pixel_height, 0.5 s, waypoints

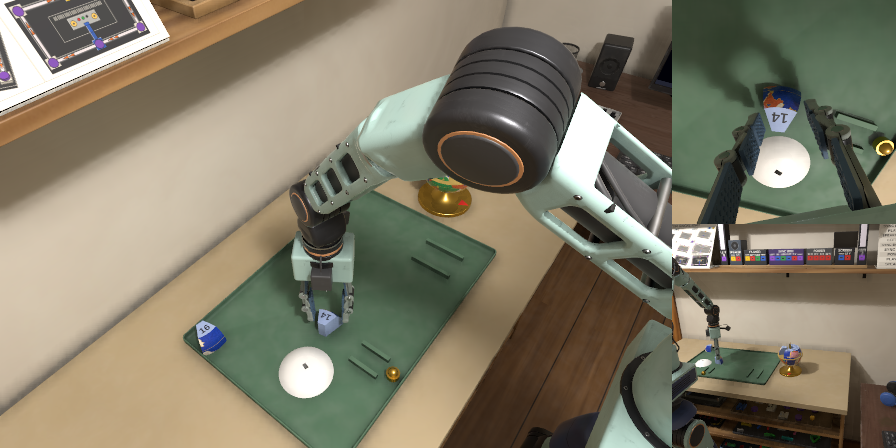R -36 727 488, 0 100 0, 100 0 -8, 50. Base. Camera 791, -2 72 70, 100 3 0

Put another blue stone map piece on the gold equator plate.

R327311059500500500476 B500500500
